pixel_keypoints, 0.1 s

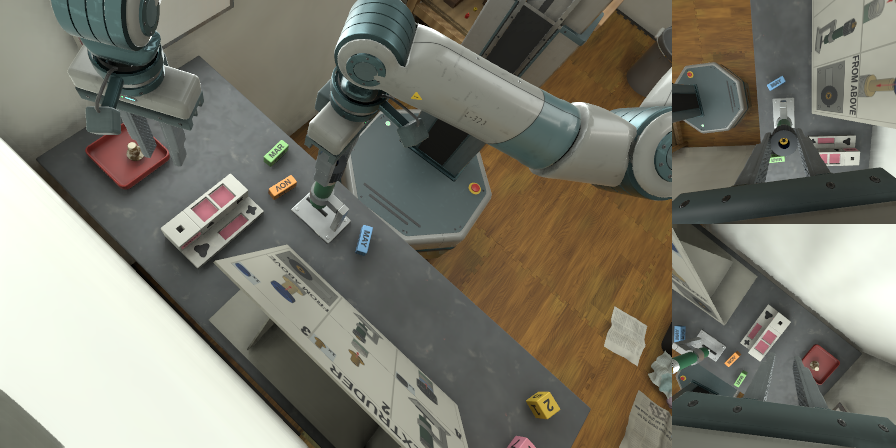R -249 -106 609, -18 36 92, -96 -28 -8, 34. L -6 -91 664, -18 36 92, -57 72 -39, 42. Camera 1543, 18 -36 -92

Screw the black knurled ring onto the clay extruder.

R309313500 L510349504486430507504398501
